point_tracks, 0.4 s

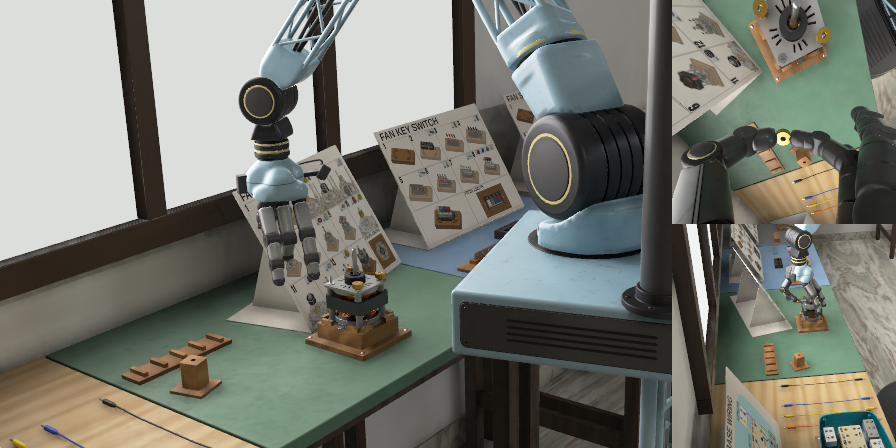R -99 54 1728, 5 96 29, 34 26 -90, 14, tips 0 -21 157, 30 96 176, 0 17 159, -30 95 177. Base. Camera 1524, -6 -96 -29
0: (273.7, 187.5, 1.692)
1: (275.6, 251.2, 1.743)
2: (281.2, 256.8, 1.712)
3: (0.000, -0.021, 0.157)
4: (0.030, 0.096, 0.176)
5: (0.000, 0.017, 0.159)
6: (-0.030, 0.095, 0.177)
base: (0.000, 0.000, 0.000)

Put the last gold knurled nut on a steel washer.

0: (316.2, 190.6, 1.730)
1: (317.4, 254.4, 1.772)
2: (323.1, 257.2, 1.755)
3: (0.000, -0.015, 0.155)
5: (0.000, 0.008, 0.156)
6: (-0.030, 0.094, 0.177)
